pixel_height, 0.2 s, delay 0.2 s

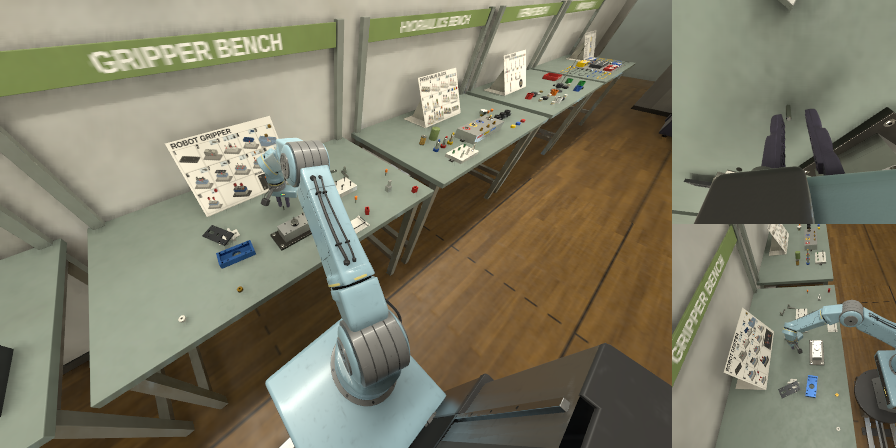R -229 628 706, 0 100 1, 99 0 -11, 22. Base. Camera 663, 0 73 68, 100 0 0

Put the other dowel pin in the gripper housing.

R281204026500500500500
